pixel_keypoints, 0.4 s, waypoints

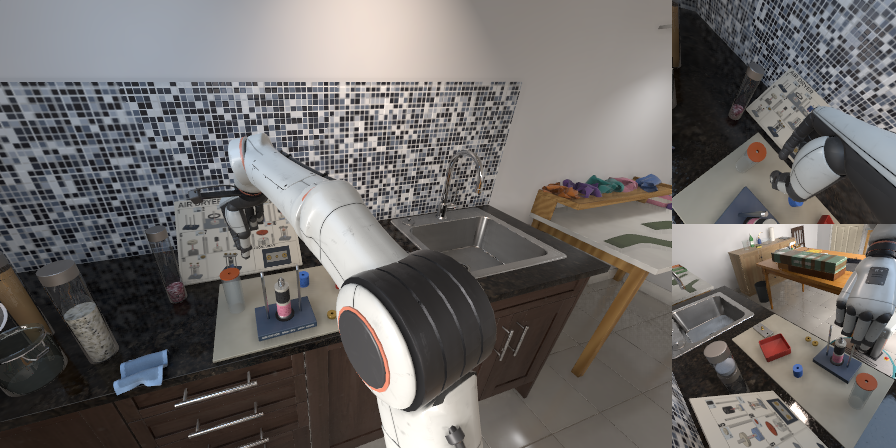R -245 61 726, 0 89 46, -56 -39 73, 11, tips 22 42 176, 22 87 177, 9 62 104, -14 57 92, -30 56 84. Camera 618, 0 -89 -46

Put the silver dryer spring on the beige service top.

R433482470441551467435540476t500499500i499504500m499500502r500500502l500499501
